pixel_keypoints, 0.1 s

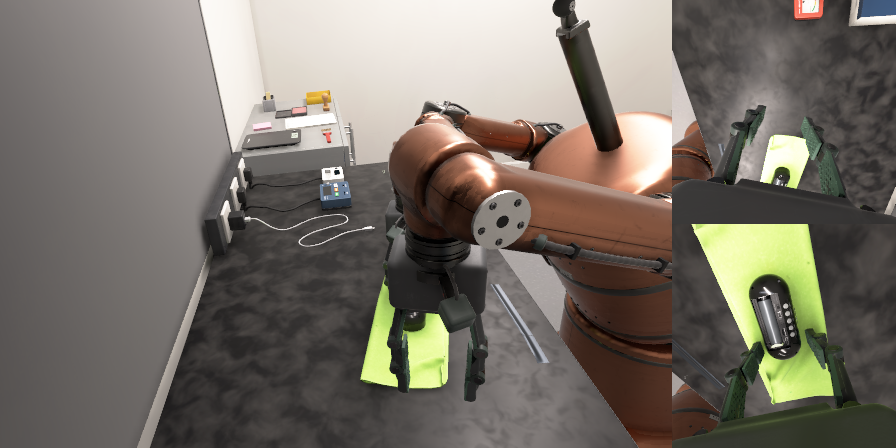R 155 128 892, 10 87 48, -96 -4 26, 74. L 120 183 542, 10 87 48, -96 -4 27, 65. Camera 580, -10 -87 -48

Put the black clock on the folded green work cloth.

R576513497602594497554589497 L599608500
